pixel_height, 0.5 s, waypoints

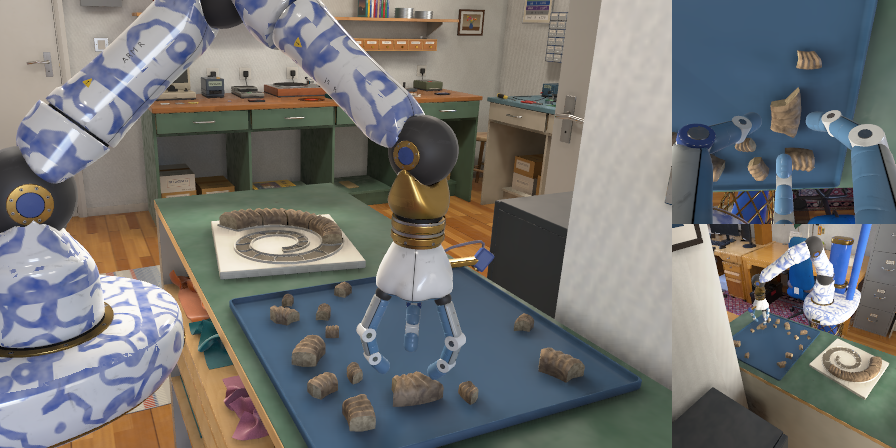R 95 380 638, 0 100 0, -17 0 -99, 53, tips 0 -34 147, 30 17 147, -30 17 147. Base. Camera 441, 1 32 95, 100 -2 0

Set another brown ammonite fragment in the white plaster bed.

R410362054499501500501t500500500i500500500m500500500 B500500500
